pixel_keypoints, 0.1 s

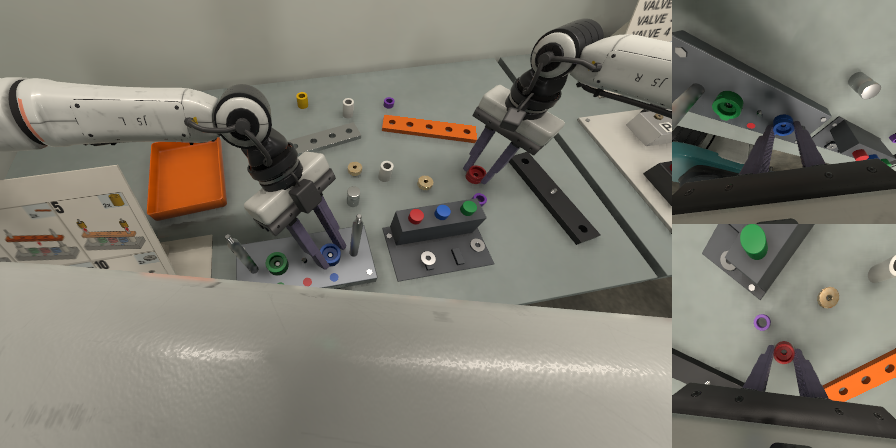R 315 -117 605, 0 47 88, -64 -68 36, 37. L -11 49 487, 38 69 62, 64 -68 36, 37. Base. Head 5 62. Camera 503, 0 -47 -88

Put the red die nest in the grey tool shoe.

R671356500649429503632410497 L462466502506519506479562494
